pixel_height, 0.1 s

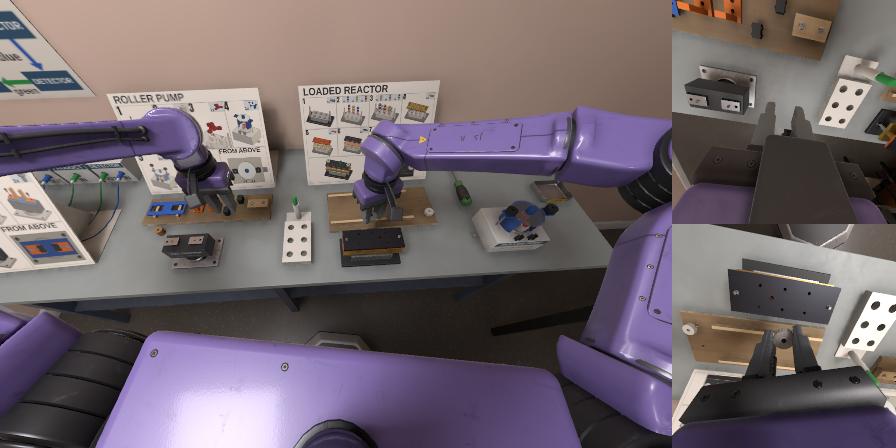R 90 478 319, 0 100 1, -92 1 -39, 25. L -274 459 332, 0 100 0, 100 0 7, 25. Base. Head 5 59. Camera 620, 0 85 52, 100 0 0

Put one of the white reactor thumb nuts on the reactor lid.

R353224142500480500494 L224205161 B500500500
